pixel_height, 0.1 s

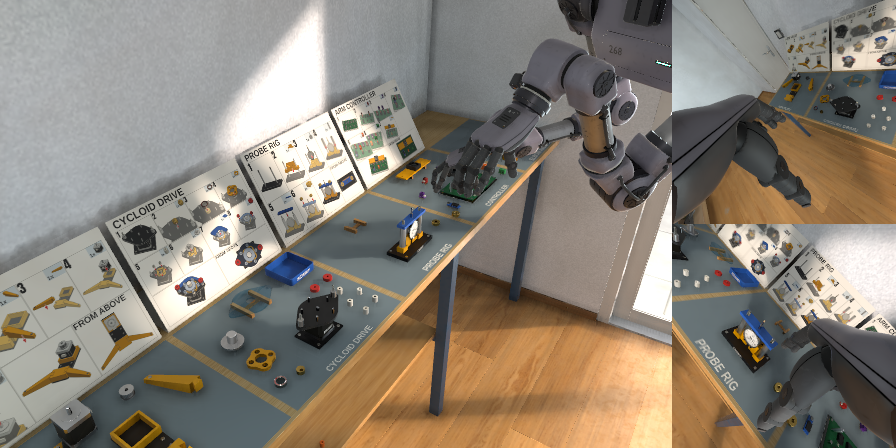R 319 740 1379, -3 100 -1, -96 -2 26, 96, tips 15 -12 123, 25 101 126, 5 106 125, -11 40 66, -27 37 59. L 260 458 892, 0 100 0, 93 0 38, 96, tips 15 12 123, 26 -105 124, 5 -106 125, -16 -106 122, -40 -102 103. Base. Camera 911, -2 52 85, 100 3 0

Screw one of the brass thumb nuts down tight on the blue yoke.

R455188171500500500500t500500500i500504499m500499500r500500500l500500500 L485177453500500500500 B451473550
